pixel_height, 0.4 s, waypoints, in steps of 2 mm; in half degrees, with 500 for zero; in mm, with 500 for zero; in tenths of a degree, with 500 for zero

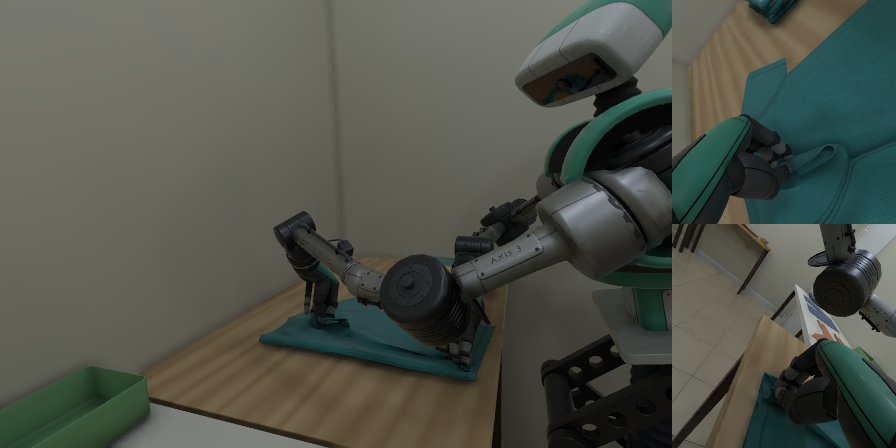R 198 334 655, -16 94 -30, -45 -34 -82, 0, tips 15 48 121, 19 58 126, 4 56 125, -12 52 122, -28 53 110. L -48 332 842, -13 99 -9, -46 -14 -87, 0, tips 14 -49 121, 23 -58 126, 3 -56 126, -13 -50 122, -28 -52 109. Base. Camera 1160, -1 15 99, 100 6 0

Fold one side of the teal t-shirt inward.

R466352413501500499522t500478503i503507500m500510500r500513499l499514500 L326316414501499499520t501524504i498494499m501491500r500486500l500486500 B500500500
